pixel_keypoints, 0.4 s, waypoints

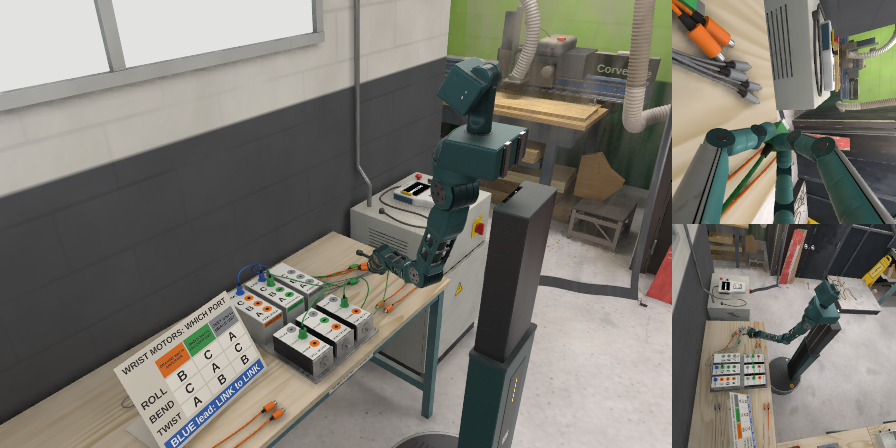R 219 145 2107, 42 -4 91, 72 -59 -36, 12, tips 0 -20 152, -3 -2 146, -17 10 152. Base. Camera 1252, -2 -88 -48

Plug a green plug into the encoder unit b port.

R531553478536542480538536483t499517491i501500501m518483487 B500500500
